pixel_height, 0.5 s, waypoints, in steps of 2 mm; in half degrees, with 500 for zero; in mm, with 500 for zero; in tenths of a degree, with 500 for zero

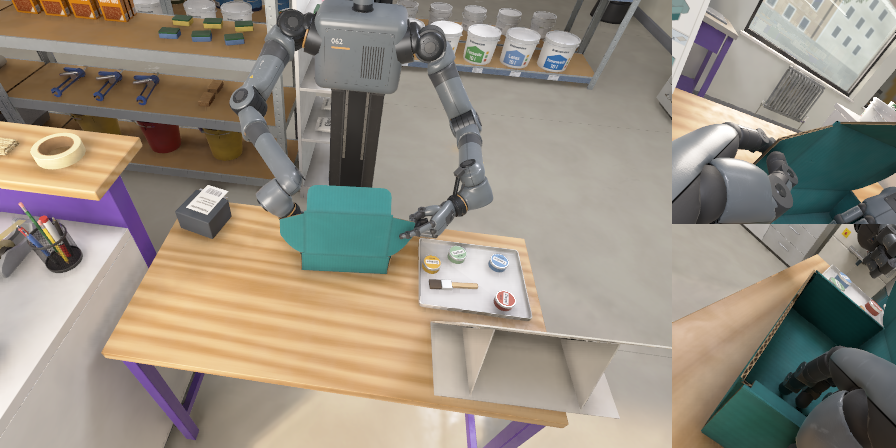R -42 932 785, -3 100 0, 100 3 -6, 90, tips 17 -7 124, 28 100 125, 6 99 124, -17 100 121. L 222 811 768, -92 34 19, 19 -3 98, 0, tips 36 -77 94, 30 -113 119, 6 -40 65, -13 -38 60. Base. Camera 1752, 3 73 68, 100 -3 0

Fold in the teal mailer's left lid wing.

R310243407501501502497t500501500i500499500m500497502r500500500 L391220471497492501500t500500501i499506502m500500500r500500500
